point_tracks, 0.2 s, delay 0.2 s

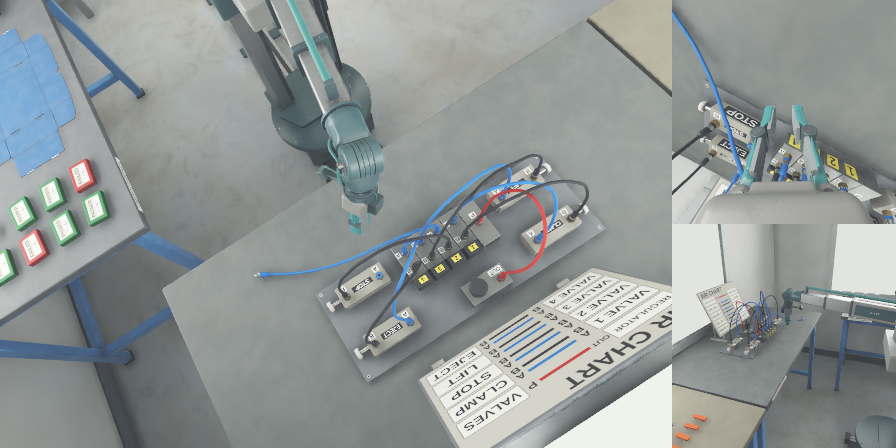R 54 -2 1050, 4 51 86, 55 -73 41, 21. Base. Camera 1066, -19 -31 -93
0: (359.6, 191.7, 0.947)
1: (354.3, 228.5, 1.042)
2: (363.9, 215.4, 1.059)
base: (0.000, 0.000, 0.000)

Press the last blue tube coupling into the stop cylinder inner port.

0: (338.3, 205.0, 0.963)
1: (322.6, 236.3, 1.058)
2: (328.5, 221.6, 1.078)
